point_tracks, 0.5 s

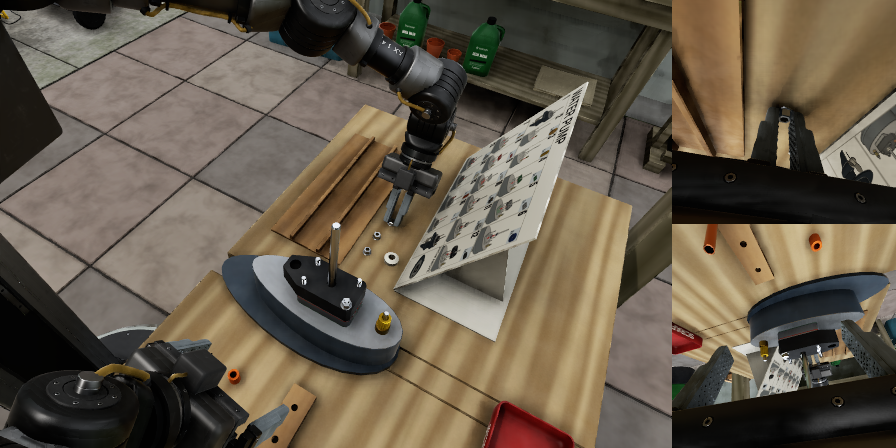R -110 175 465, 31 15 94, -80 -49 35, 110. L 118 -13 860, -28 87 42, 87 41 -28, 12. Base. Camera 1468, 5 -63 -77
0: (159.6, 408.9, 0.352)
1: (279.9, 418.8, 0.443)
2: (195.5, 345.9, 0.487)
10: (413.4, 162.5, 0.810)
11: (399.6, 219.9, 0.855)
12: (385.5, 213.5, 0.864)
base: (0.000, 0.000, 0.000)

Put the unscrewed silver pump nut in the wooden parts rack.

0: (160.4, 409.4, 0.353)
1: (280.4, 419.2, 0.443)
2: (196.0, 346.2, 0.487)
10: (413.6, 163.4, 0.810)
11: (402.2, 221.8, 0.854)
12: (383.2, 213.2, 0.866)
